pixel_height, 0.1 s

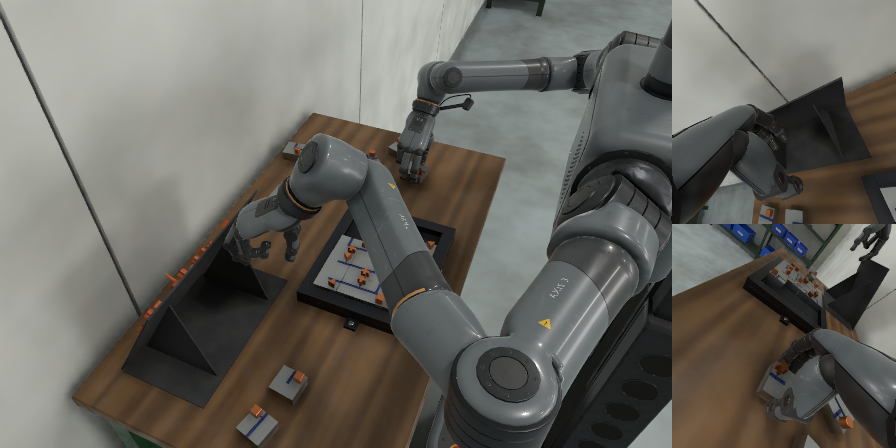R 188 812 1011, 0 100 0, -50 0 -87, 46, tips 17 14 124, 26 76 125, 6 76 125, -13 40 66. L -115 623 567, 0 100 0, 100 0 -7, 52, tips 17 -13 124, 27 -81 125, 6 -81 125, -13 -40 67. Base. Camera 836, -1 70 71, 100 1 0

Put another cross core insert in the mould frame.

R415169024500500500484t500506499i500496500m500497499r500500500 L267252212500500500501t500500500i500500500m500500500r500500500 B500500500
